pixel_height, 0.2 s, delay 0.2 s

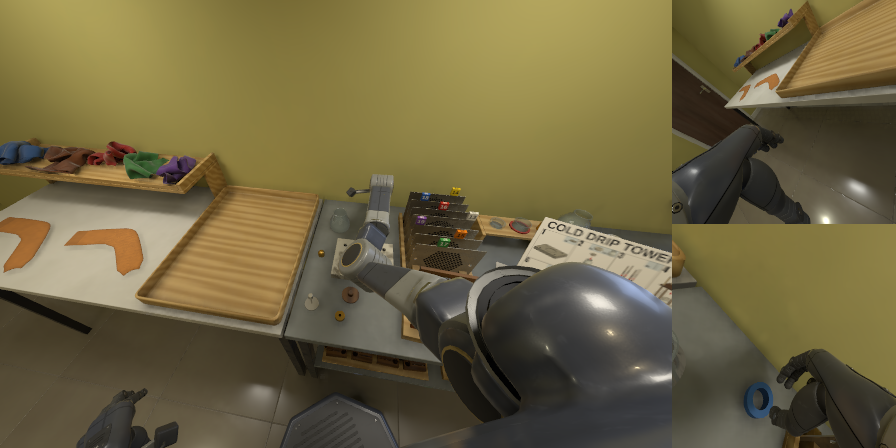R 174 611 695, 20 98 7, 5 -8 100, 32, tips 15 23 124, 24 70 125, 6 70 125, -10 41 66, -22 39 60. L -383 606 28, -9 99 10, 67 13 -73, 96, tips 15 12 123, 21 -106 124, 4 -106 125, -13 -107 122, -28 -104 102. Base. Head -26 46. Camera 685, 0 72 70, 100 0 0

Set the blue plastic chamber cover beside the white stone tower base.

R376206069501500500501t500500500i500500500l501500500 L146421079 B500500500 E500500
